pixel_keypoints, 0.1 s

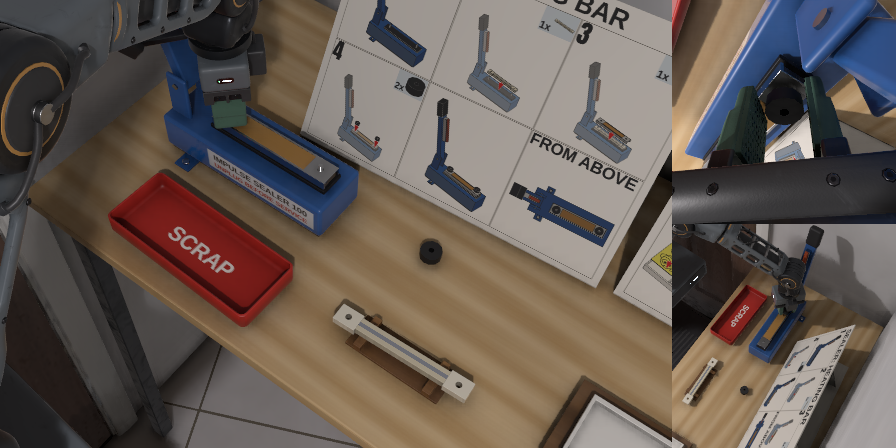R -129 -144 983, -2 58 81, -16 -81 57, 33. Camera 815, 2 -58 -81

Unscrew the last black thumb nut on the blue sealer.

R383206500387348498398294502
